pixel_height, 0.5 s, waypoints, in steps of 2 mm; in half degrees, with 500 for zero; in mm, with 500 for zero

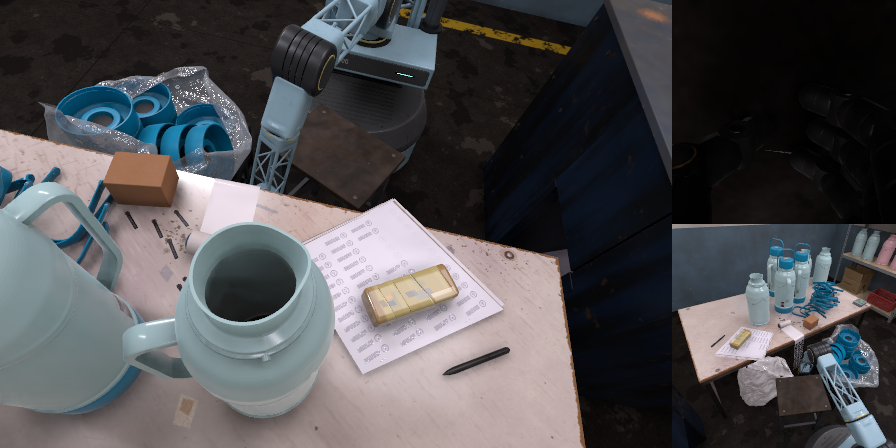R -114 1213 576, -1 100 0, 13 0 99, 28, tips 0 -22 176, 30 20 178, 0 30 179, -30 17 178. Camera 1237, 10 85 51, 99 -12 0

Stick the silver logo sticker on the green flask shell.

R263254016499499500496t500496500i500503500m500493499r500506501
